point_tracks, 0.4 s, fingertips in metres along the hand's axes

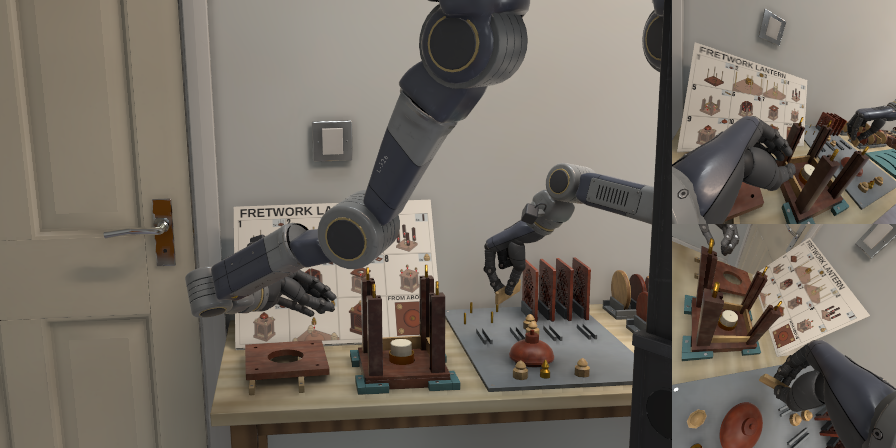R 312 118 1514, 1 97 24, -78 -14 61, 1, tips 15 38 124, 23 54 126, 6 55 125, -10 42 56, -22 42 51. L -16 136 1429, 88 43 23, 3 42 -91, 11, tips 15 -34 124, 21 -60 126, 4 -60 125, -12 -60 122, -28 -62 109. Base. Camera 581, -3 -98 -21
0: (505.5, 223.6, 1.485)
1: (508.2, 287.3, 1.508)
2: (498.0, 285.2, 1.521)
3 thumb: (0.015, 0.038, 0.124)
4 index: (0.023, 0.054, 0.126)
5 middle: (0.006, 0.055, 0.125)
6 ring: (-0.010, 0.042, 0.056)
7 little: (-0.022, 0.042, 0.051)
10: (264.8, 272.2, 1.402)
11: (326.2, 305.0, 1.415)
12: (325.9, 296.1, 1.443)
13 thumb: (0.015, -0.034, 0.124)
14 index: (0.021, -0.060, 0.126)
15 middle: (0.004, -0.060, 0.125)
16 ring: (-0.012, -0.060, 0.122)
17 little: (-0.028, -0.062, 0.109)
base: (0.000, 0.000, 0.000)

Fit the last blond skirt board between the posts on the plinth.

0: (466.9, 209.8, 1.439)
1: (468.8, 275.9, 1.461)
2: (461.1, 273.0, 1.478)
3 thumb: (0.017, 0.054, 0.118)
4 index: (0.021, 0.044, 0.122)
5 middle: (0.006, 0.048, 0.122)
6 ring: (-0.011, 0.043, 0.056)
10: (264.9, 272.2, 1.402)
11: (326.2, 305.0, 1.415)
12: (325.9, 296.2, 1.443)
15 middle: (0.004, -0.059, 0.126)
